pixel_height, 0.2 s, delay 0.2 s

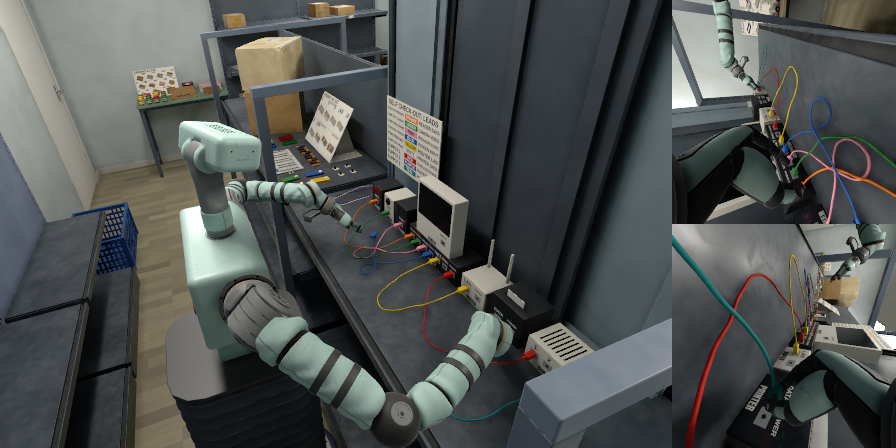R 352 816 743, 66 71 26, -37 0 93, 4, tips 15 28 104, 14 51 105, 6 38 52. L 19 767 1183, 57 72 41, -58 -1 82, 14, tips 13 -20 104, 13 -58 105, 5 -36 62. Base. Camera 882, -4 53 85, 100 7 0

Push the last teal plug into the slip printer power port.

R499332045501498500496t502516494i503484494m500500500 L355227115500500500499t500500500i500500500m500500500 B500500500
